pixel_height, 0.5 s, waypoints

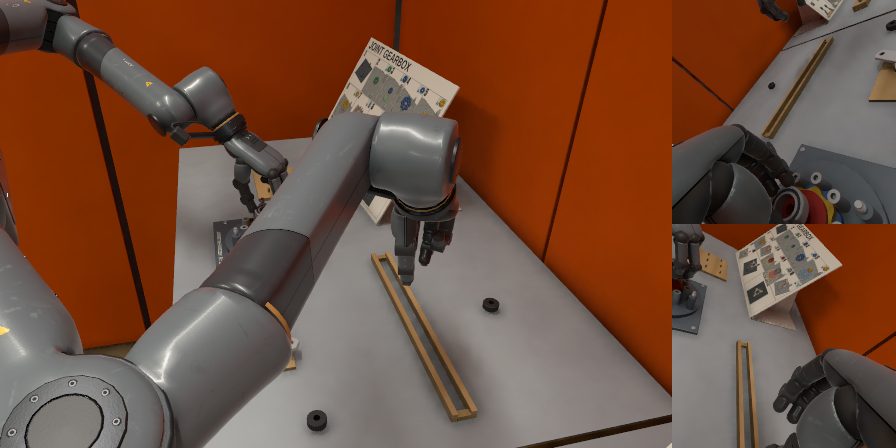R 96 396 559, -1 100 0, 36 0 93, 30, tips 16 23 124, 26 70 124, 6 70 124, -13 40 66. L -128 478 843, 2 100 0, -94 2 33, 31, tips 17 -24 123, 26 -71 124, 6 -72 124, -13 -42 57. Base. Camera 559, 0 52 85, 100 0 0

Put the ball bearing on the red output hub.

R411262163500500500499t500500500i500500500m500500500r500500500 L263207080494500500480t501489498i500505499m500505499r500501501 B500500500
